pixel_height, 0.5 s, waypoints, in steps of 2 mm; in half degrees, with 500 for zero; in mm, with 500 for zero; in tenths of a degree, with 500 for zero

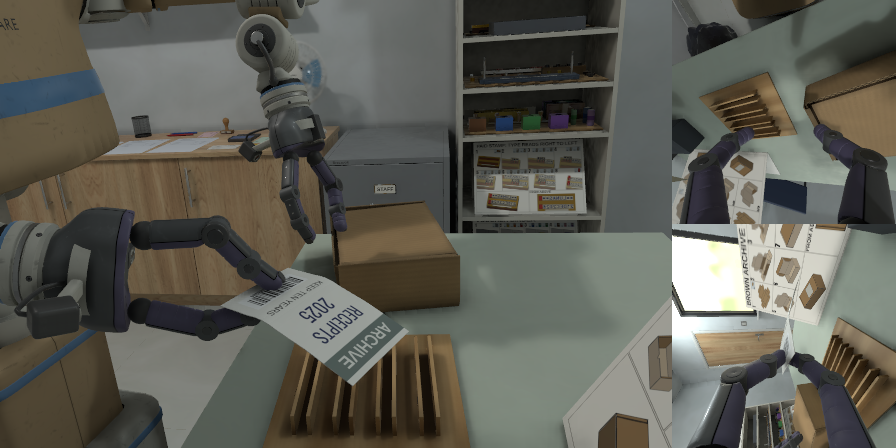R -66 177 375, 97 22 11, -22 98 -1, 0, tips 0 -4 145, 0 6 146. L -32 232 654, 24 91 -33, 42 21 88, 69, tips 0 43 146, 0 -43 147. Base. Camera 1169, -2 33 94, 100 7 0

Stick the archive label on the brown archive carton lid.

R264283496500500500500t500529480i500457464 L323224468500500500501t500500500i500500500 B488559667
